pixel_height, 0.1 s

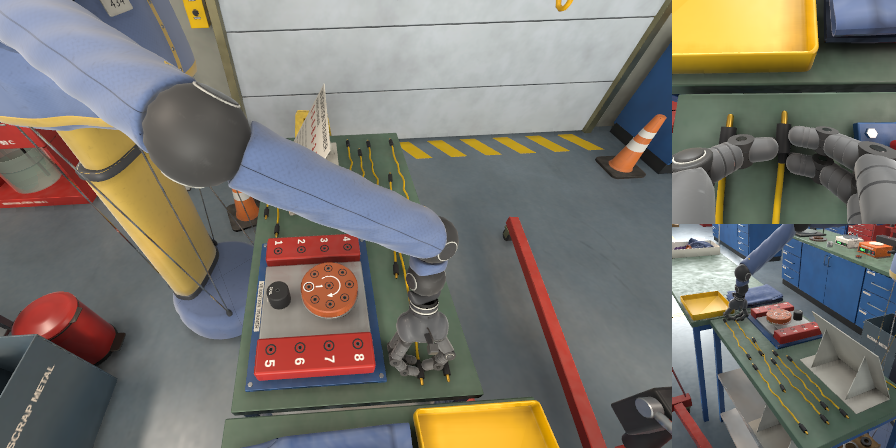R 187 798 242, 5 92 -39, -100 5 0, 9, tips 0 -18 159, 15 14 161, -15 14 160. Base. Camera 808, -1 75 66, 100 1 0

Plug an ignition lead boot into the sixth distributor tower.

R418367010500500500491t500509494i500491495m500494496 B500500500
